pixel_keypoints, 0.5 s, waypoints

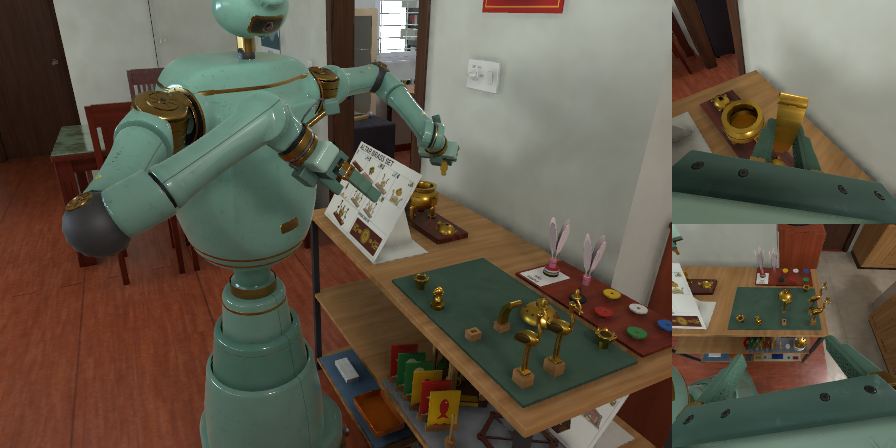R 31 -60 873, 68 51 52, 52 16 -84, 110. L 350 -202 1567, 39 23 89, 88 18 -44, 23. Base. Camera 720, -1 -91 -41

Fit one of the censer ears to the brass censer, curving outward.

R469390500498444500537455500 L589379586583397593578398580
